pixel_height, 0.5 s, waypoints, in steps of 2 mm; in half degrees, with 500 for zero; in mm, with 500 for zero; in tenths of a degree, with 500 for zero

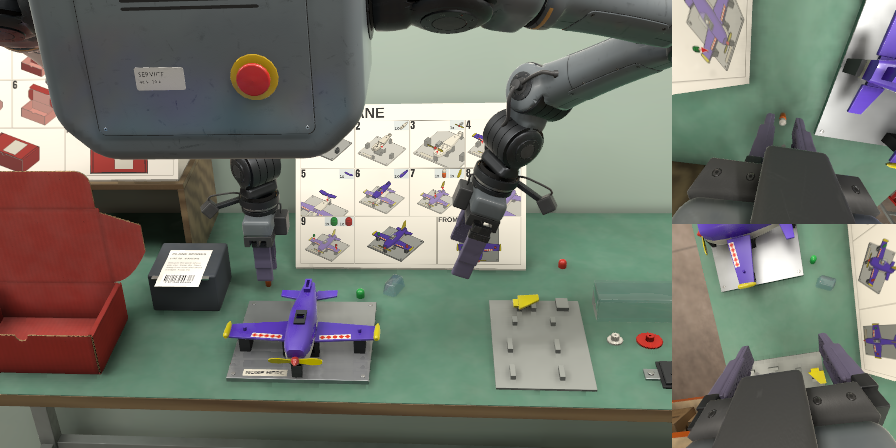R 157 785 1244, -34 94 3, 9 0 100, 94. L -172 899 1397, 0 100 0, -10 0 -99, 28. Base. Camera 1737, -3 50 86, 100 5 0

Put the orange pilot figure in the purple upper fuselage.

R461250476 L266272414500500500472 B500500500
